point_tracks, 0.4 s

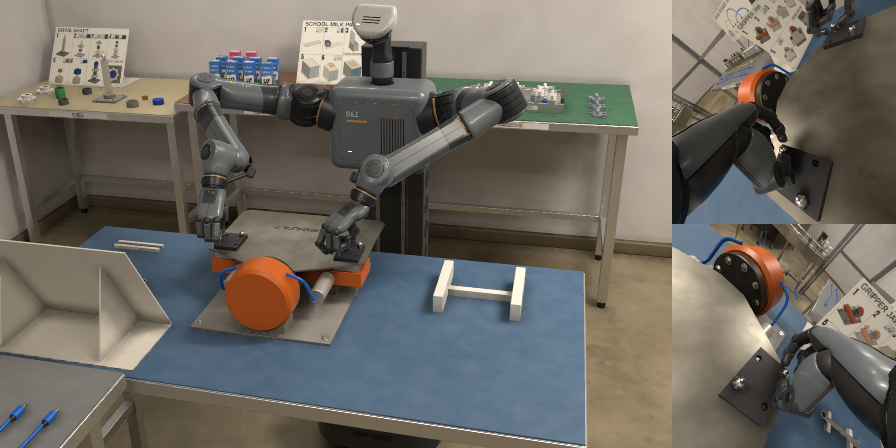R -297 46 2013, 2 90 43, -16 43 -89, 8, tips 17 29 107, 25 64 109, 6 44 75, -13 40 66. L 7 71 1932, 3 91 41, 83 -25 49, 8, tips 17 -29 108, 26 -64 109, 6 -43 74, -13 -40 67. Base. Camera 990, -3 -91 -41
0: (212.7, 197.8, 1.961)
1: (218.6, 238.8, 2.025)
2: (215.3, 243.9, 2.000)
3: (0.017, 0.029, 0.107)
4: (0.025, 0.064, 0.109)
5: (0.006, 0.044, 0.075)
6: (-0.013, 0.040, 0.066)
10: (336.6, 206.9, 1.882)
11: (342.9, 250.9, 1.939)
12: (333.1, 254.1, 1.925)
13: (0.017, -0.029, 0.108)
14: (0.026, -0.064, 0.109)
15: (0.006, -0.043, 0.074)
16: (-0.013, -0.040, 0.067)
base: (0.000, 0.000, 0.000)

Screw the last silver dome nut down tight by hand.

0: (213.4, 198.6, 1.959)
1: (215.9, 239.8, 2.023)
2: (219.3, 244.3, 2.000)
4: (0.025, 0.064, 0.108)
10: (337.1, 206.5, 1.883)
11: (340.1, 249.6, 1.945)
12: (336.6, 254.8, 1.920)
13: (0.017, -0.028, 0.107)
15: (0.006, -0.044, 0.074)
